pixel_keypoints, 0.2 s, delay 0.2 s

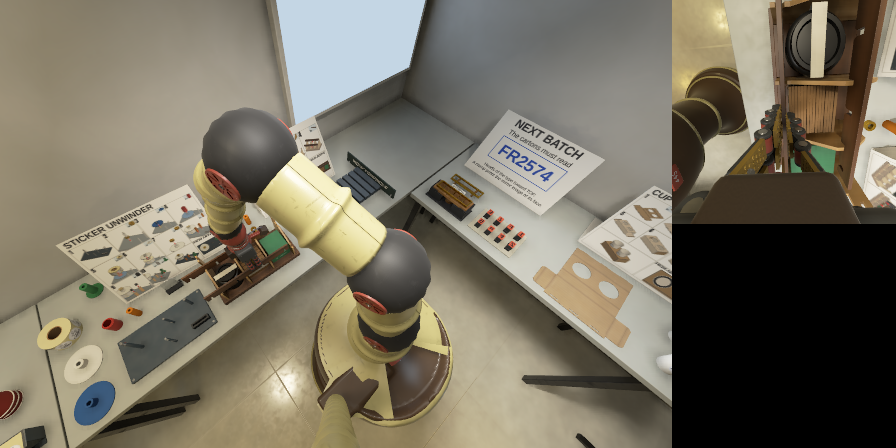R -296 143 899, -1 51 86, -62 -68 40, 5. Camera 976, 0 -51 -86

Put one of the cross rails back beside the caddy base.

R414526497425551500422547495
